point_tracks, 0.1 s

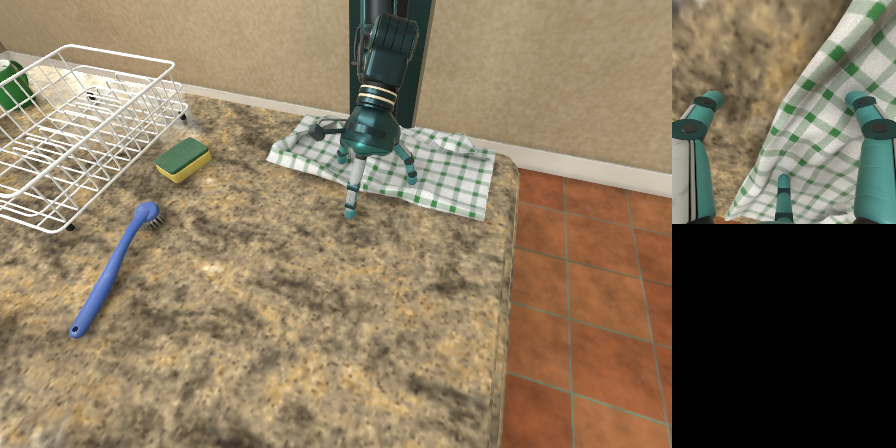R 61 -81 672, 2 64 77, 43 -70 57, 148, tips 0 -83 152, 73 42 152, -73 42 152. Camera 498, -4 -61 -79
0: (370.4, 127.6, 0.580)
1: (349.1, 210.7, 0.624)
2: (382.2, 154.9, 0.720)
3: (0.000, -0.083, 0.152)
4: (0.073, 0.042, 0.152)
5: (-0.073, 0.042, 0.152)

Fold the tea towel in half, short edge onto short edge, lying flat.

0: (376.3, 121.5, 0.593)
1: (356.6, 203.9, 0.636)
2: (385.5, 149.2, 0.734)
3: (0.000, -0.084, 0.152)
4: (0.072, 0.042, 0.152)
5: (-0.073, 0.042, 0.153)
